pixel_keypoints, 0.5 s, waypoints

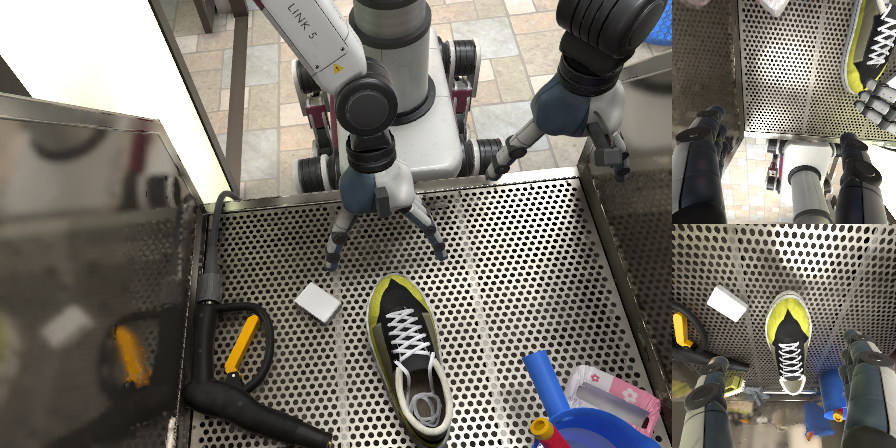R 66 37 800, 15 78 61, 98 -20 1, 126, tips 0 -76 145, 23 74 147, 0 74 147, -23 74 147. L 276 -75 728, 10 53 84, -99 10 6, 126, tips 0 76 145, 23 -74 147, 0 -74 147, -23 -74 146. Camera 986, -10 -53 -84

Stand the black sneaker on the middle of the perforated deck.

done
